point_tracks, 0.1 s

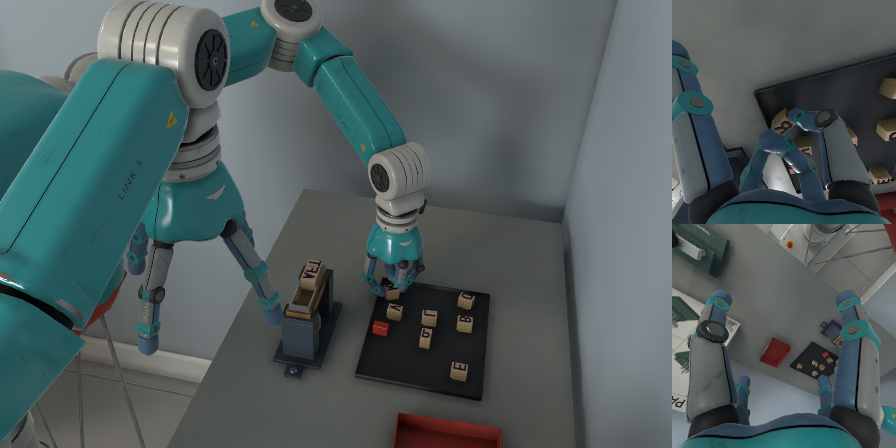R -118 56 575, -1 81 58, 44 -52 73, 126, tips 0 -73 123, 72 0 123, 0 72 123, -72 0 123. L 89 100 1029, 0 81 58, 96 -16 23, 18, tips 0 15 123, 99 0 106, 0 -16 123, 17 0 87. Camera 704, 0 -81 -58
0: (183.1, 169.1, 0.505)
1: (147.1, 340.3, 0.521)
2: (245.3, 241.2, 0.628)
3: (0.000, -0.073, 0.123)
4: (0.072, 0.000, 0.123)
5: (0.000, 0.072, 0.123)
6: (-0.072, 0.000, 0.123)
10: (395.4, 224.7, 0.959)
11: (402.3, 284.2, 1.033)
12: (379.9, 288.6, 1.025)
13: (0.000, 0.015, 0.123)
14: (0.099, 0.000, 0.106)
15: (0.000, -0.016, 0.123)
16: (0.017, 0.000, 0.087)

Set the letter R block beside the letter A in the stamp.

0: (183.1, 169.0, 0.505)
1: (147.2, 340.3, 0.521)
2: (245.4, 241.2, 0.628)
10: (395.4, 221.9, 0.956)
11: (398.0, 282.6, 1.029)
12: (384.2, 285.3, 1.023)
13: (0.000, 0.009, 0.120)
14: (0.098, 0.000, 0.106)
15: (0.000, -0.006, 0.118)
